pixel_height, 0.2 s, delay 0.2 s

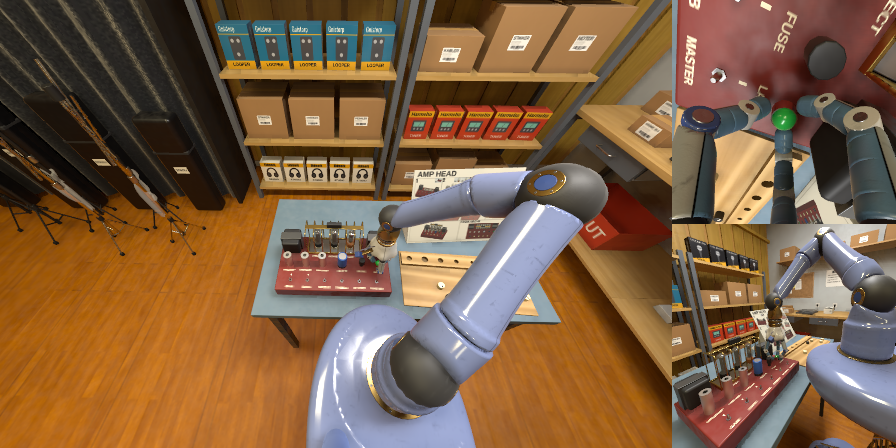R 153 719 383, 0 100 0, 13 0 99, 27, tips 0 -22 146, 19 11 146, -18 10 146. Base. Head 0 52. Camera 794, 0 79 61, 100 0 0

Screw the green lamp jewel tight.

R379261091500500500502t500499500i500501500m499501500 B500500500
